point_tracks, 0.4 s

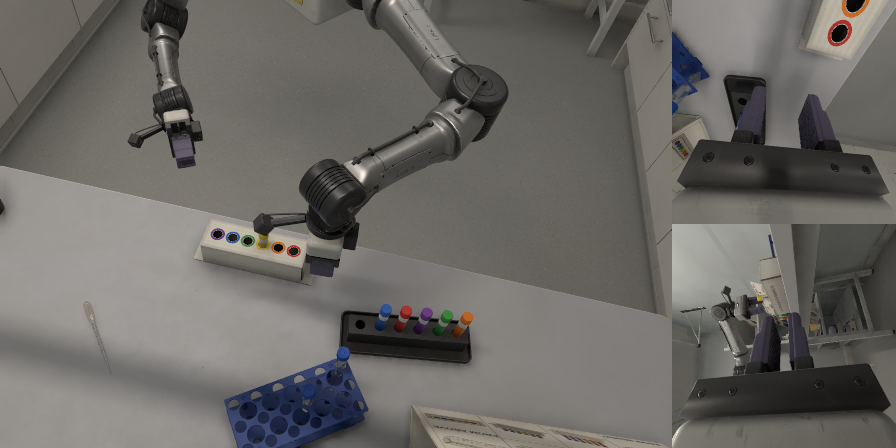R -327 -142 1225, 30 79 -53, -8 57 82, 13. L -20 56 944, -9 58 81, 13 -80 59, 38. Base. Camera 937, 8 -58 -81
0: (175.8, 118.9, 1.288)
1: (183.2, 152.4, 1.211)
2: (185.3, 162.5, 1.238)
10: (328.6, 213.8, 0.847)
11: (325.5, 242.2, 0.962)
12: (320.4, 271.2, 0.927)
base: (0.000, 0.000, 0.000)

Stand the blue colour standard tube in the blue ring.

0: (175.6, 118.9, 1.288)
1: (183.0, 152.4, 1.211)
2: (185.0, 162.5, 1.238)
10: (386.4, 249.6, 0.820)
11: (375.8, 274.4, 0.934)
12: (374.4, 305.8, 0.900)
